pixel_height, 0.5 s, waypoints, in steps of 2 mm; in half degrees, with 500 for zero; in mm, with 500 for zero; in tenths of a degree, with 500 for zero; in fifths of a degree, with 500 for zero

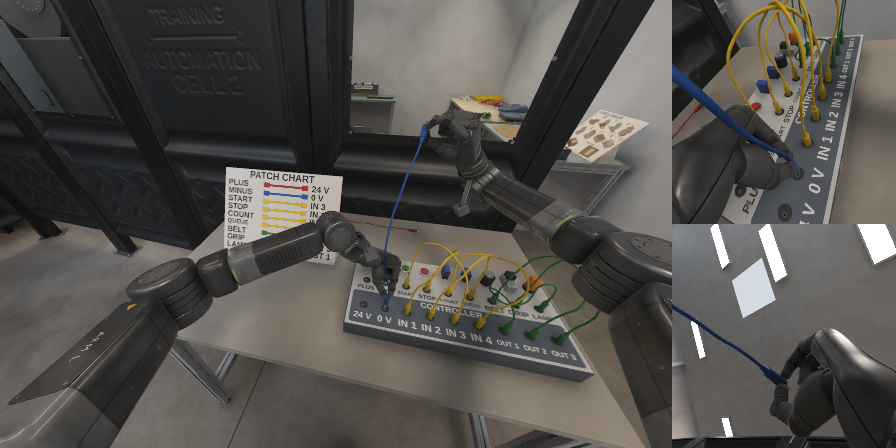R 180 116 486, -88 -32 36, 1 -75 -66, 2, tips 18 33 107, 18 55 109, 6 45 63, -10 43 56, -22 42 51. L 128 469 337, 16 94 -30, -88 0 -47, 0, tips 14 -36 125, 16 -52 126, 6 -45 63, -10 -42 56, -22 -42 51. Base. Head 0 34. Camera 1387, 0 61 79, 100 0 0

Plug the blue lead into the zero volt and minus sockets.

R421124635500500500498t501517490i504483488m500500500r500500501l501499501 L386291459t501485495i502514495m500501501r500500500l500500500 B500500500 E500500
